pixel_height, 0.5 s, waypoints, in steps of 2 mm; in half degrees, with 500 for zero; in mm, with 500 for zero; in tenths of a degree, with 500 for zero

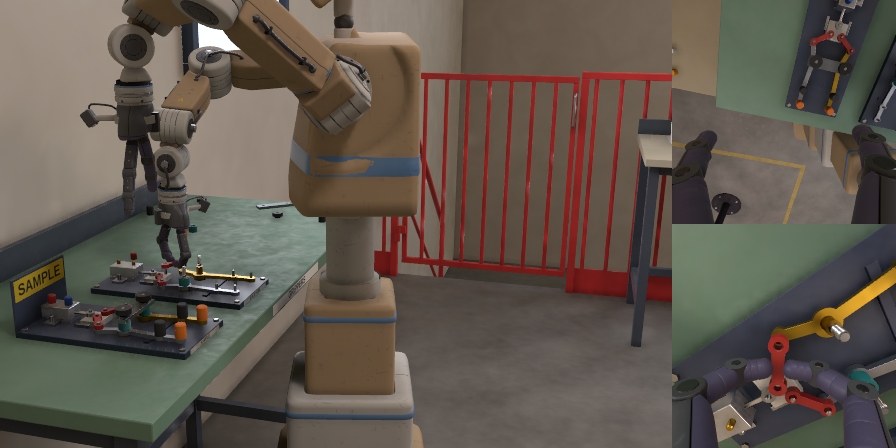R -345 575 1696, -2 100 3, 62 4 -78, 7, tips 0 -18 130, 0 7 130. L -315 321 1309, 0 100 0, 3 0 100, 126, tips 0 75 146, 0 -74 147. Base. Camera 1472, 0 27 96, 100 0 0

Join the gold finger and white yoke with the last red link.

R175272442500500500493t500502499i500498499 L140193576 B500500500
